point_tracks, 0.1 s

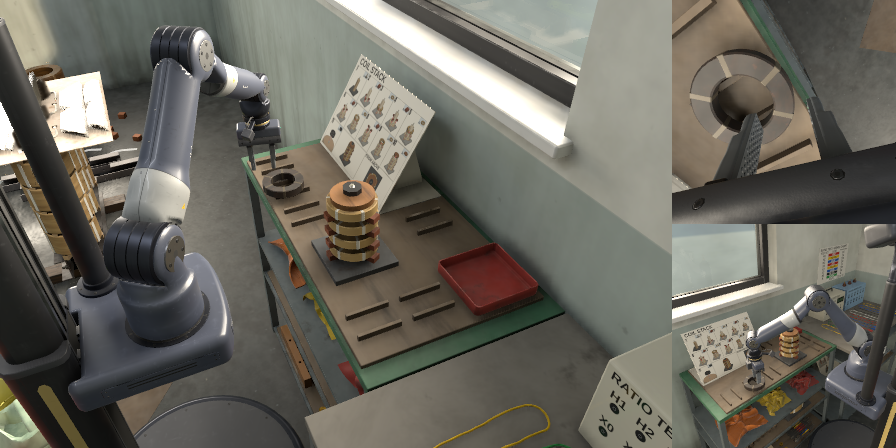R -198 -163 1458, 4 78 62, -99 11 -8, 42. Base. Camera 881, -4 -78 -62
0: (256.8, 123.6, 1.383)
1: (273.9, 161.9, 1.460)
2: (250.9, 164.3, 1.455)
base: (0.000, 0.000, 0.000)

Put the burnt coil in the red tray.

0: (258.2, 130.3, 1.393)
1: (275.1, 168.0, 1.471)
2: (252.3, 170.3, 1.466)
